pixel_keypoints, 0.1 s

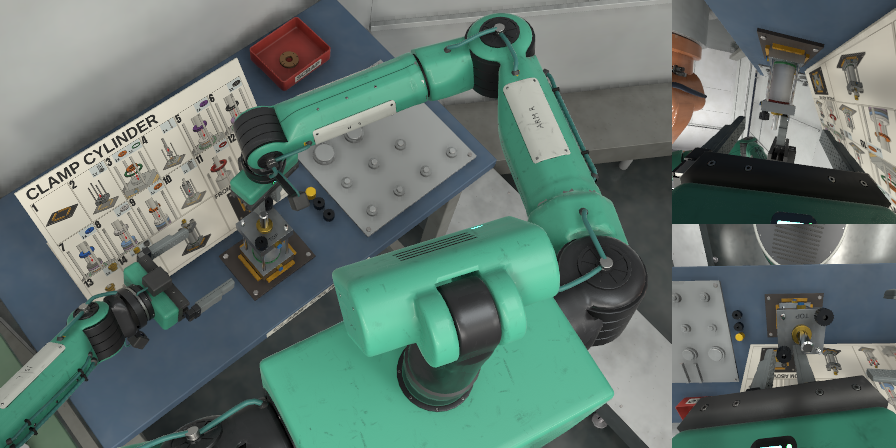R -117 -38 1434, -4 43 90, -66 67 -34, 27. L -218 61 1397, 72 -50 49, -67 -68 29, 110. Base. Camera 1436, 4 -42 -91

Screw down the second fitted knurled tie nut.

R428415500438455499423476501 L308612500 B500500500
